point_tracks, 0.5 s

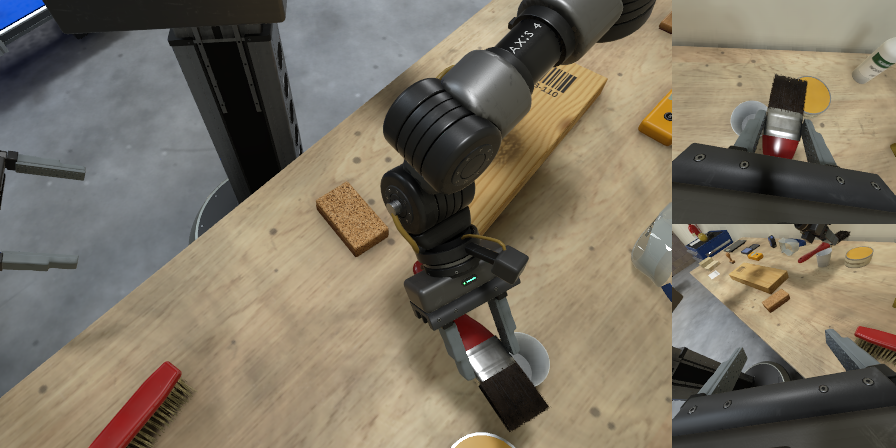R -320 -11 632, 87 10 48, 13 89 -43, 110. L 172 148 597, 38 88 28, -88 43 -18, 50. Camera 716, -7 -50 -86
0: (-52.7, 202.7, 0.575)
1: (73.7, 168.4, 0.660)
2: (64.8, 264.3, 0.605)
10: (453.0, 262.4, 0.564)
11: (460.3, 368.4, 0.591)
12: (511.5, 338.8, 0.604)

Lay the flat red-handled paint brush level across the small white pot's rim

0: (-53.0, 202.3, 0.575)
1: (73.5, 168.2, 0.660)
2: (64.5, 264.0, 0.605)
10: (476.5, 264.3, 0.566)
11: (486.2, 367.8, 0.594)
12: (529.7, 342.5, 0.605)
